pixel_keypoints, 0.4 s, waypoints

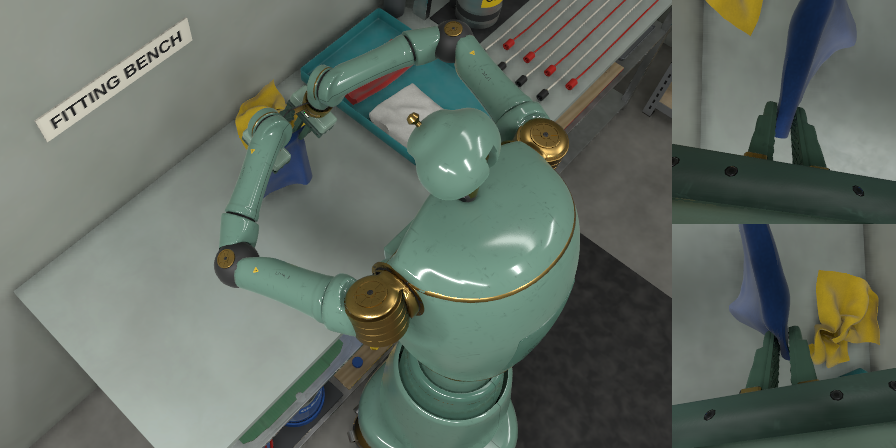R -87 -225 1714, -33 36 87, -68 -73 4, 12. L -170 -151 1670, -16 21 96, 68 73 -5, 16. Base. Camera 2330, 1 -49 -87

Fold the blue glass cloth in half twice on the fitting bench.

R485320485478371484471361486 L436379485442417484433404486 B500500500
